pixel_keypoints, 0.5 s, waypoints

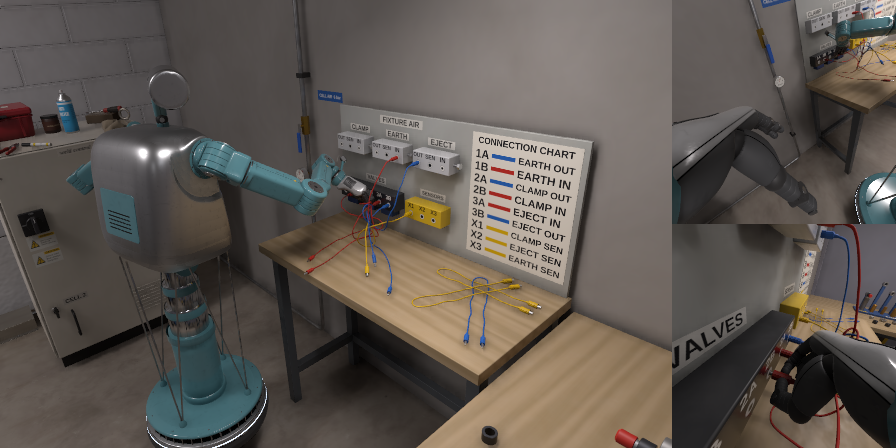R 122 -82 1793, 48 61 63, 63 26 -73, 1, tips 17 35 106, 18 56 108, 7 45 63. L -673 -220 1952, 27 96 3, -86 26 -43, 96, tips 15 12 123, 21 -106 124, 4 -106 125. Base. Camera 790, -6 -91 -41

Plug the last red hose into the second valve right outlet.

R518434505532464503533464507t504524483i506476481m500500500 L331378500325424500353416500 B500500500
